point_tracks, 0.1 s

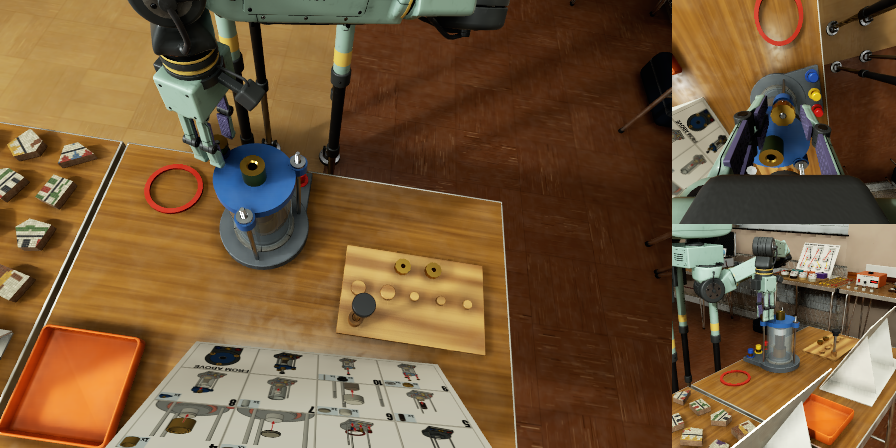R -176 -124 566, -8 43 90, 38 -82 42, 42. Base. Camera 1457, 8 -42 -90
0: (196.9, 77.6, 0.458)
1: (205.8, 155.1, 0.553)
2: (227.0, 124.9, 0.579)
base: (0.000, 0.000, 0.000)

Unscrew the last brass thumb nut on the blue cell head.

0: (197.2, 78.2, 0.458)
1: (198.6, 150.2, 0.556)
2: (234.4, 130.3, 0.577)
